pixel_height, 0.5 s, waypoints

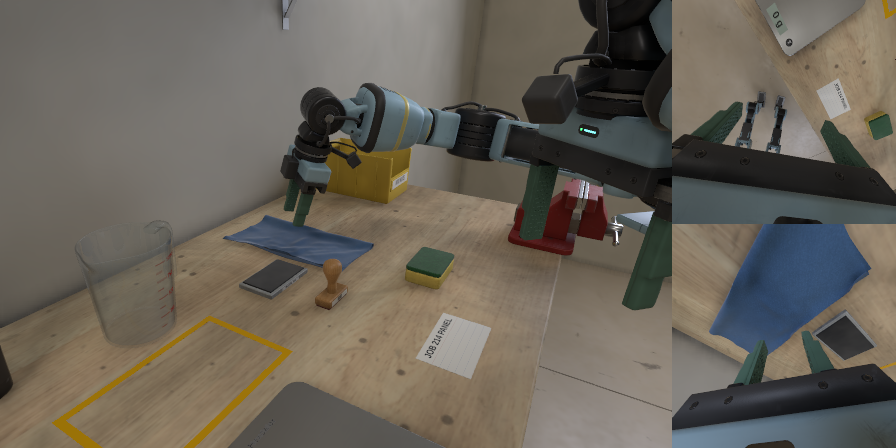R -75 319 791, -26 96 7, 39 17 -91, 49. L 212 165 327, 0 100 0, -26 0 97, 110. Camera 403, 1 40 92, 100 -2 0

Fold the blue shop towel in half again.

R347224070506435474499
